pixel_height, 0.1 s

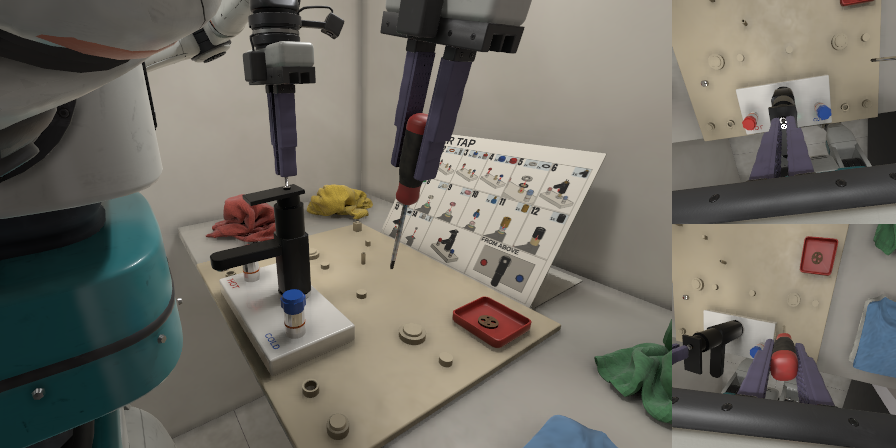R 85 80 389, -11 98 18, 52 21 -83, 29. L -79 114 534, 0 100 0, 53 0 -85, 8. Base. Camera 382, -1 36 93, 100 2 0

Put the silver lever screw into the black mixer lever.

R413160303500500500472 L285168265500500500499 B500500500
